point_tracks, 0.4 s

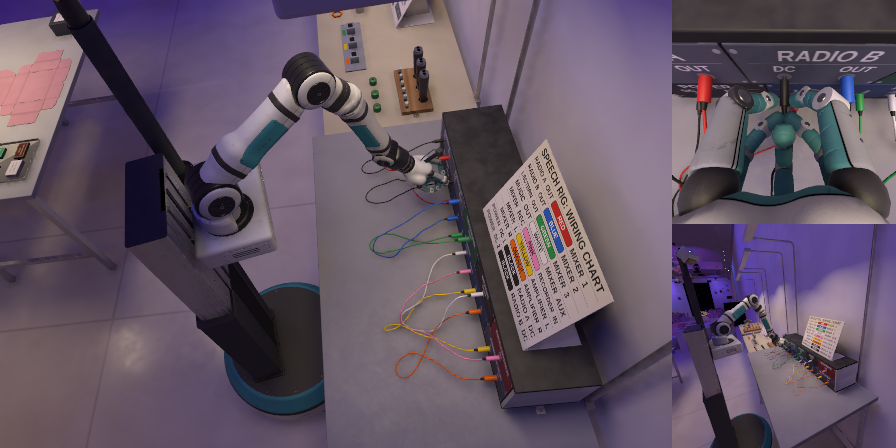R 335 -135 1521, 75 31 58, -49 85 18, 19, tips 0 -24 147, 23 -8 147, 4 6 143, 12 -17 93, -7 -2 143. Base. Camera 2225, -13 -53 -84
0: (413.3, 167.8, 1.451)
1: (440.5, 176.6, 1.517)
2: (434.2, 186.9, 1.524)
3: (0.000, -0.024, 0.147)
4: (0.023, -0.008, 0.147)
5: (0.004, 0.006, 0.143)
6: (0.012, -0.017, 0.093)
7: (-0.007, -0.002, 0.143)
base: (0.000, 0.000, 0.000)

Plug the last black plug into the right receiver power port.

0: (418.6, 166.6, 1.449)
1: (445.6, 175.6, 1.515)
2: (439.5, 185.5, 1.522)
3: (0.000, -0.025, 0.147)
5: (-0.003, -0.004, 0.135)
7: (0.004, 0.001, 0.135)
